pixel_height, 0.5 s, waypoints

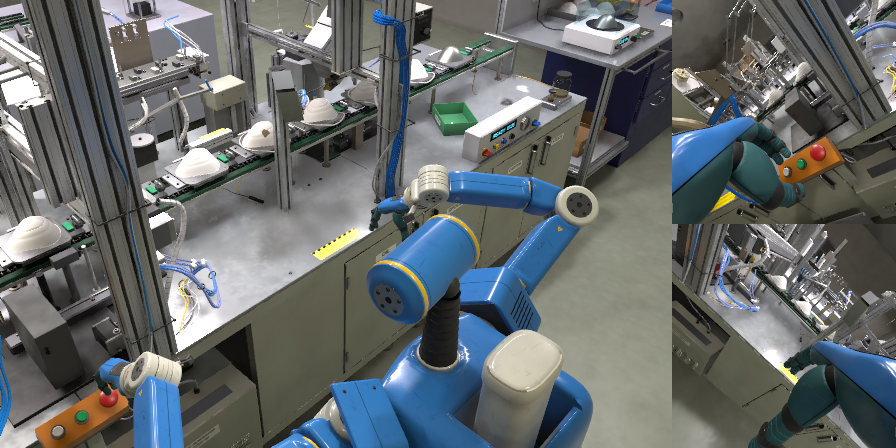R 136 957 1248, 0 100 0, -71 0 71, 96, tips 15 -12 123, 21 106 124, 4 106 125. L -444 1035 815, -20 97 13, 84 24 -49, 40, tips 15 -20 124, 22 -74 125, 4 -74 126. Base. Camera 1281, 0 59 80, 100 0 0

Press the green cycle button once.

R389234323500500500500t500500500 L121393246500500500501t500500500i500500500m500500500 B495548500
